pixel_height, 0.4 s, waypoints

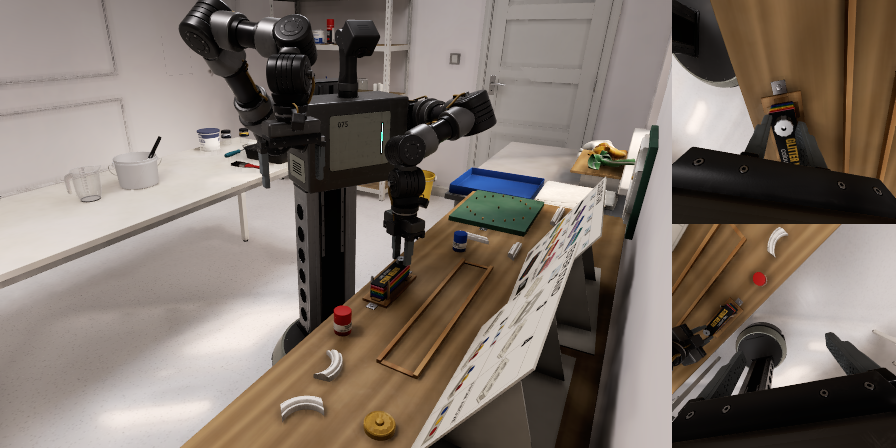R -90 288 912, 0 100 0, -89 0 -46, 110. L 173 556 1059, 0 100 0, 54 0 -84, 34. Base. Camera 622, 0 40 92, 100 0 0

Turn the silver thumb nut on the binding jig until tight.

R293176334500500500500 L400256066500401501500 B500500500
